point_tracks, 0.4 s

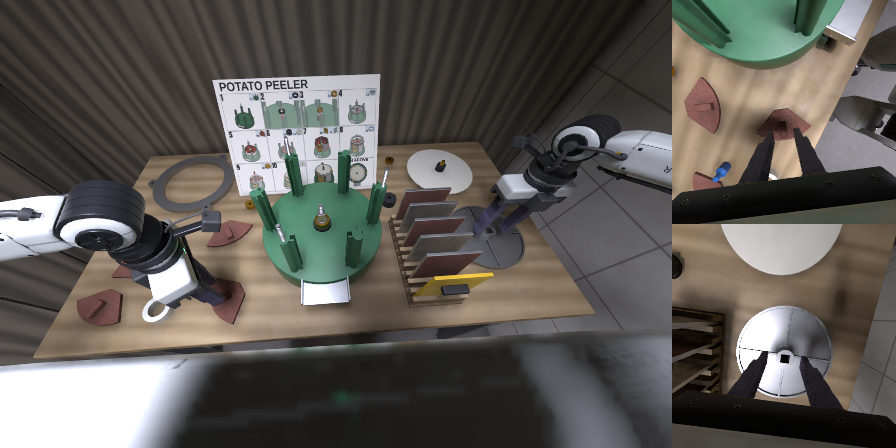R 398 8 573, 0 56 83, 100 -6 4, 58. L -253 136 460, 0 56 83, 58 68 -46, 36. Base. Head -3 56. Camera 525, 0 -56 -83
0: (523.3, 195.1, 0.474)
1: (475.8, 227.1, 0.572)
2: (505.6, 225.3, 0.574)
10: (178.2, 265.7, 0.360)
11: (216.5, 300.6, 0.447)
12: (207.6, 278.5, 0.473)
base: (0.000, 0.000, 0.000)
head: (-0.052, 0.977)

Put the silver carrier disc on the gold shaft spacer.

0: (517.5, 201.5, 0.491)
1: (472.4, 231.4, 0.589)
2: (501.3, 229.6, 0.592)
10: (178.1, 265.6, 0.360)
11: (216.5, 300.5, 0.447)
12: (207.6, 278.5, 0.473)
head: (-0.050, 0.976)
